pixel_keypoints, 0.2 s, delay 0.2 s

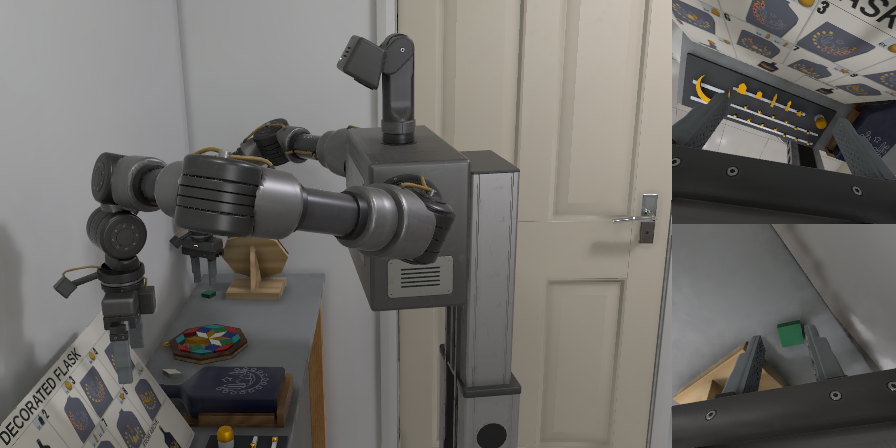R -363 154 2114, 3 96 29, -87 -12 48, 43. L -322 210 1201, 3 96 29, -10 -29 95, 110. Base. Camera 814, -3 -96 -29

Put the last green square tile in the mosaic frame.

R368531510 L288591500 B500500500
